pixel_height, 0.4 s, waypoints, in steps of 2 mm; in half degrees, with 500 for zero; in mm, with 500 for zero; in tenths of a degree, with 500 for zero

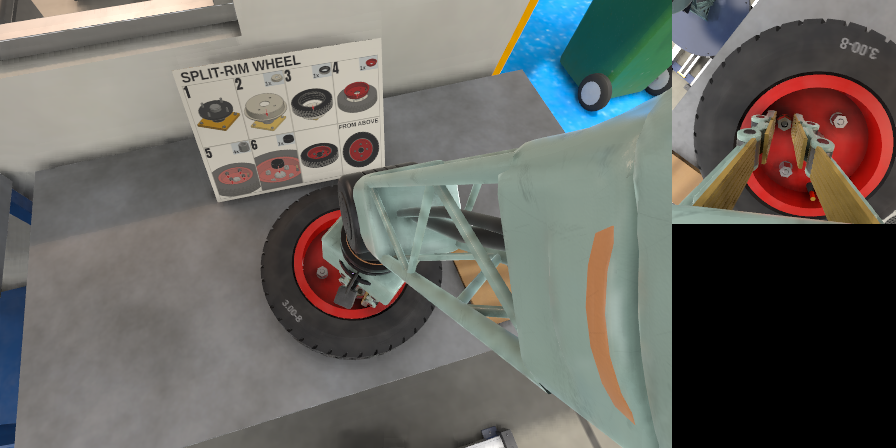R 57 677 178, 0 100 0, -78 0 62, 27. Base. Camera 1575, 1 91 42, 100 -1 0

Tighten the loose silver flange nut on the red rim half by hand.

R360289449500494500483 B500500500
